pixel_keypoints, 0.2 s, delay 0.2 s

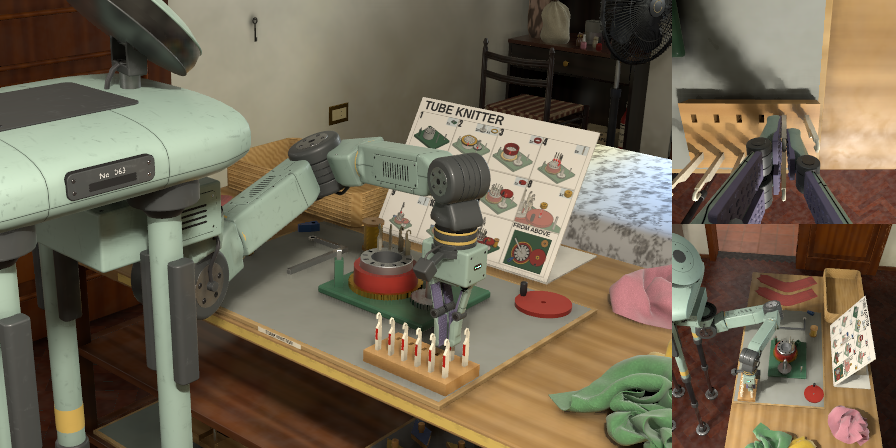R 172 165 1546, -1 94 34, 74 24 -63, 4. Base. Camera 763, 1 -94 -34

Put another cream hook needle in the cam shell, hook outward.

R617486490608595488619601491 B500500500
